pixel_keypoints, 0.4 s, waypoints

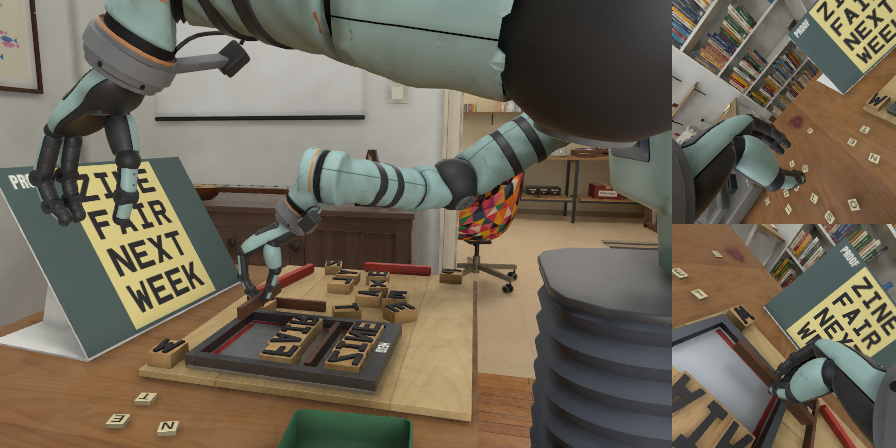R -113 104 770, 0 99 17, -97 -4 23, 3, tips 13 32 105, 18 48 105, 3 48 106. L -197 -11 423, 0 98 17, 96 5 -28, 34, tips 12 -16 105, 18 -63 105, 3 -63 105. Base. Camera 313, 0 -99 -17

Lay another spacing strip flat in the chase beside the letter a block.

R422511441431636443418634442t501512496i499492497m500495498 L249252501292480499233476502t500500500m500500500 B500500500
